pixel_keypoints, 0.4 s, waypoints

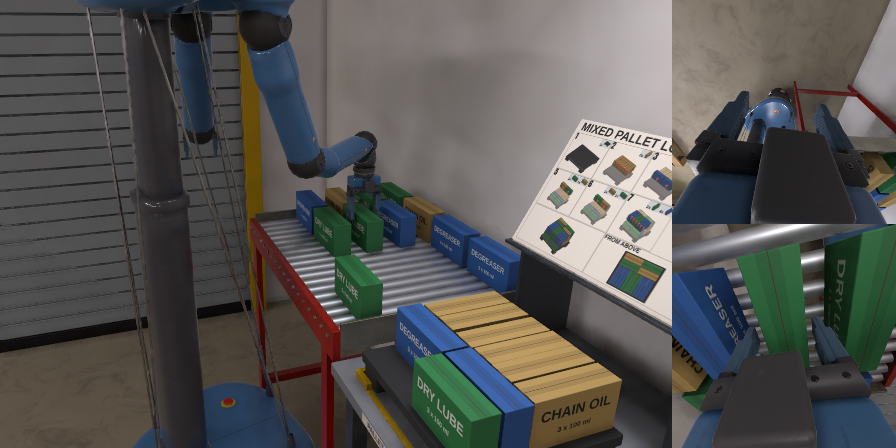R 88 -33 1823, 1 95 31, -93 12 -34, 76. L -509 -264 2184, -1 94 34, 97 -8 24, 94. Base. Camera 687, 1 -94 -34

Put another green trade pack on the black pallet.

R527431501534485498519488505 L363347500 B501500500
